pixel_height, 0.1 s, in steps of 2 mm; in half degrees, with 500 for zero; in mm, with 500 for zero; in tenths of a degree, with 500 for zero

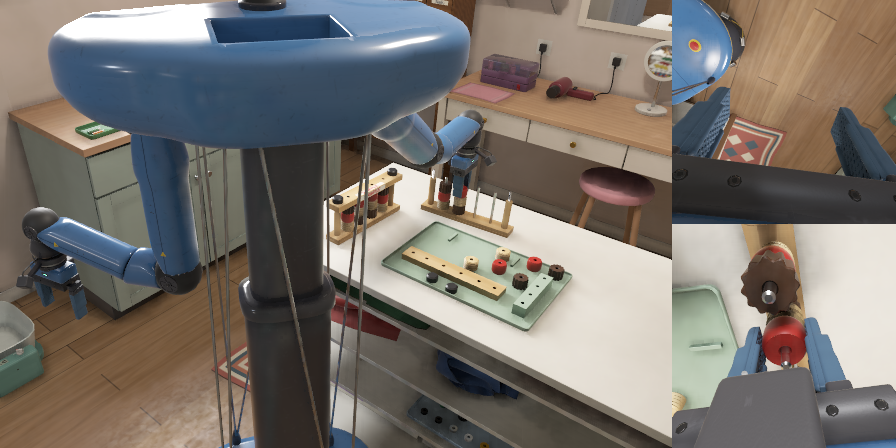R 403 870 1648, 0 100 0, 58 0 82, 38. L -623 904 1103, 0 100 0, -90 0 43, 94. Base. Camera 1768, 1 52 86, 100 -2 0

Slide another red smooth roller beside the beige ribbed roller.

R459189448500500500516 L063305432 B500500500
